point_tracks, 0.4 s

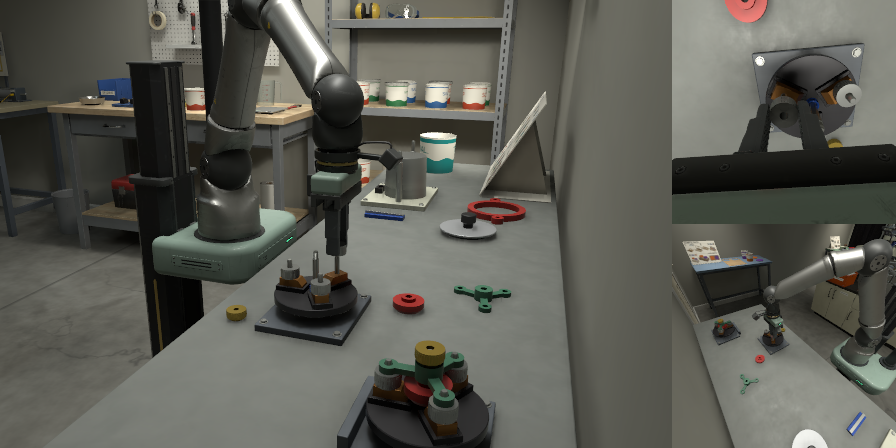R 2 31 914, 0 95 30, -32 28 -90, 28. Base. Camera 1271, 0 -95 -30
0: (336.4, 168.5, 0.878)
1: (340.8, 238.0, 0.936)
2: (331.1, 247.5, 0.893)
base: (0.000, 0.000, 0.000)

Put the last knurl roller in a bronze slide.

0: (336.4, 173.4, 0.881)
1: (339.8, 243.4, 0.934)
2: (332.2, 251.0, 0.899)
